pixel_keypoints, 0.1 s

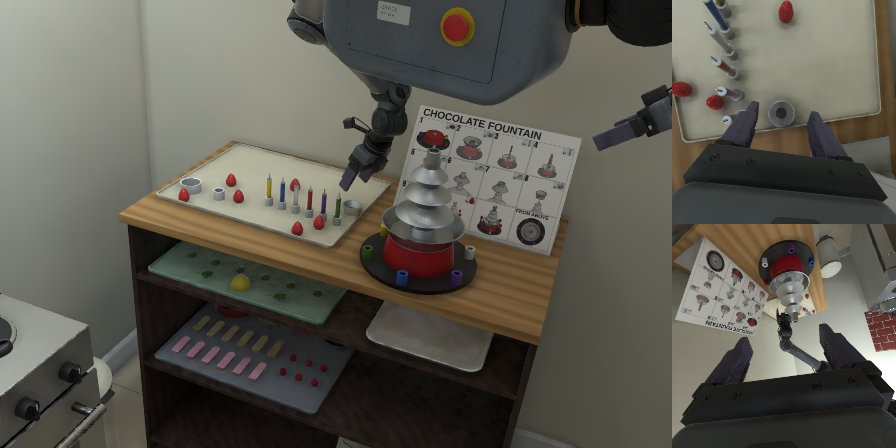R 510 -165 1257, -62 28 73, -65 33 -68, 94. L 49 -113 1770, -38 63 68, 67 -32 67, 68. Base. Camera 861, 7 -87 -49

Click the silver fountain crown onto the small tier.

R838326500785354500762377500 L536396506527437506506451506 B500500500
